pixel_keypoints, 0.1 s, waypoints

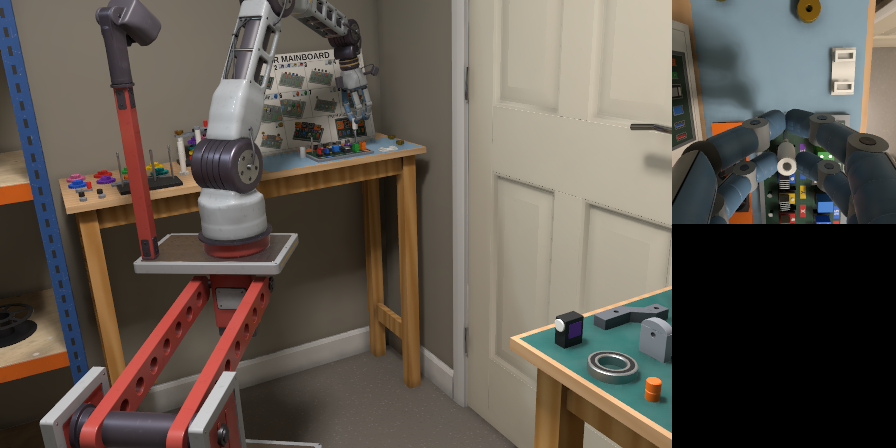R 72 -328 1975, 20 90 38, 42 27 -86, 0, tips 18 -5 146, 18 8 146, -18 15 146, -18 -12 147. Base. Camera 1272, -6 -95 -32

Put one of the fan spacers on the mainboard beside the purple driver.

R515283502520340504525343500t500503499i500497499m500494498r500507497 B500500500
